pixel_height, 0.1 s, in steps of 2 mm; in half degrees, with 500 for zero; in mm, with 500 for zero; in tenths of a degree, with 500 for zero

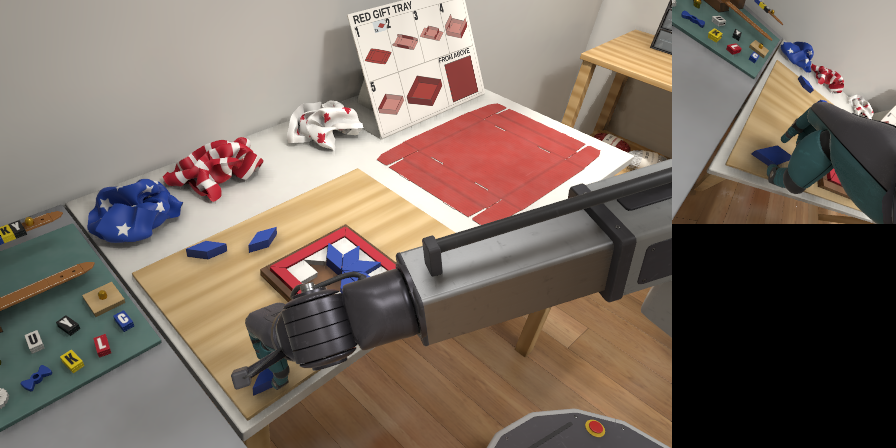R -68 648 460, -1 100 1, -49 -2 87, 20, tips 15 20 122, 15 74 123, 6 36 86, -9 32 79, -18 32 70. Base. Camera 1492, 3 64 77, 100 -4 0

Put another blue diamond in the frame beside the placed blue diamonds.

R268368419500500500501t500500500i500500500m500500500r500500499l500500500 B500500500
